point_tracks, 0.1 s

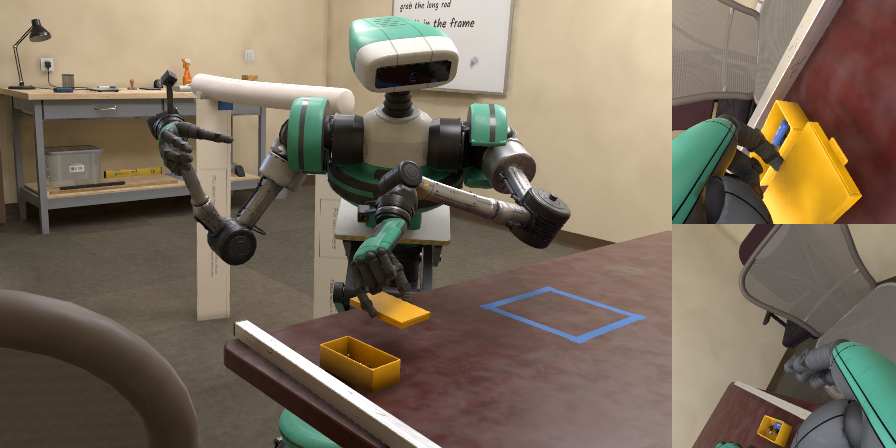R -238 -145 1317, 87 25 -43, -49 30 -82, 96, tips 15 -12 123, 21 106 124, 4 106 125, -13 107 122, -28 104 102. L 84 130 1159, 31 94 -13, 77 -17 61, 42, tips 15 -6 124, 15 -82 125, 7 -45 63, -10 -42 56, -22 -42 51. Camera 464, 3 -97 -23
0: (157.3, 131.8, 1.369)
1: (225.7, 138.4, 1.365)
2: (185.7, 151.2, 1.270)
3: (0.015, -0.012, 0.123)
4: (0.021, 0.106, 0.124)
5: (0.004, 0.106, 0.125)
6: (-0.013, 0.107, 0.122)
7: (-0.028, 0.104, 0.102)
10: (363.3, 233.3, 1.174)
11: (400.2, 298.2, 1.178)
12: (372.6, 307.4, 1.140)
13: (0.015, -0.006, 0.124)
14: (0.015, -0.082, 0.125)
15: (0.007, -0.045, 0.063)
16: (-0.010, -0.042, 0.056)
17: (-0.022, -0.042, 0.051)

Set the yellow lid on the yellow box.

10: (349.9, 239.6, 1.121)
11: (384.7, 308.5, 1.123)
12: (362.9, 316.4, 1.094)
13: (0.015, -0.019, 0.124)
14: (0.016, -0.071, 0.124)
15: (0.007, -0.044, 0.063)
16: (-0.011, -0.043, 0.056)
17: (-0.021, -0.041, 0.052)
